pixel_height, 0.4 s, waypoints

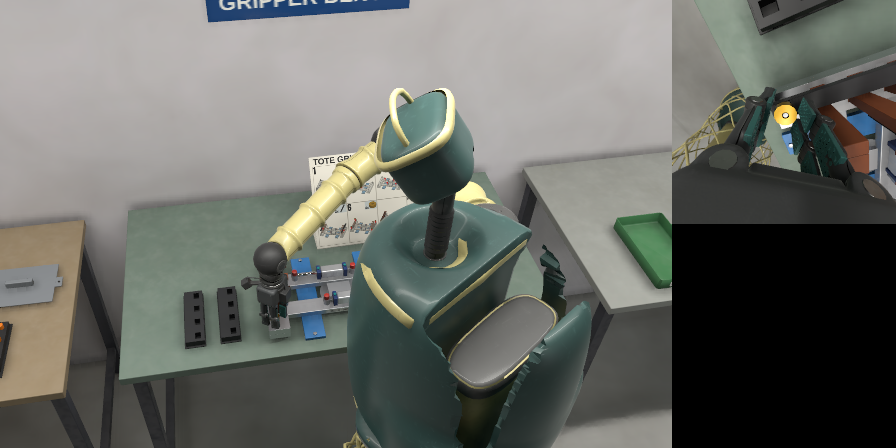R -150 1476 1203, 0 100 1, 43 -1 91, 33. Base. Camera 1568, 1 68 73, 100 -2 0

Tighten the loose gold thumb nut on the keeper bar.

R273315092500401499500 B500500500
